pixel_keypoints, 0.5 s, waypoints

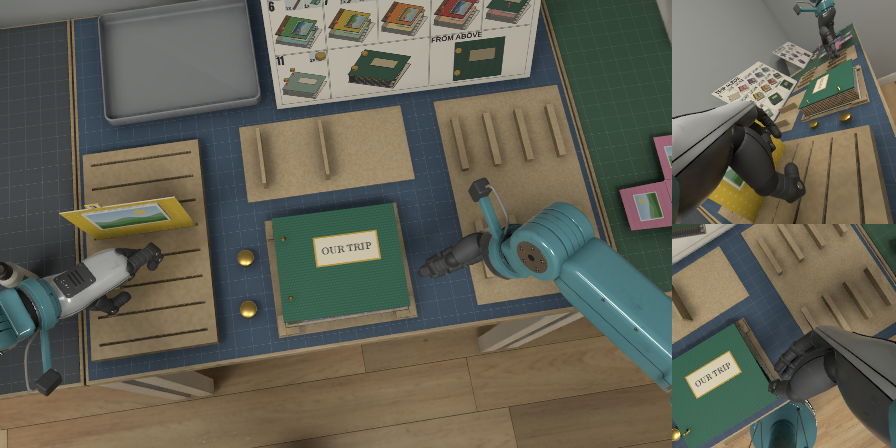R 133 60 920, -77 37 52, 50 -16 85, 14, tips 15 32 125, 21 61 125, 4 61 126. L -266 79 915, 30 12 95, -67 73 12, 27, tips 16 -18 107, 16 -77 107, 6 -43 74. Base. Camera 979, 0 -30 -95

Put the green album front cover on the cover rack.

R677548535588570517597573522t500500500i500501500m500500500 L250578500298600500317567500t500501500i500500500m500500500
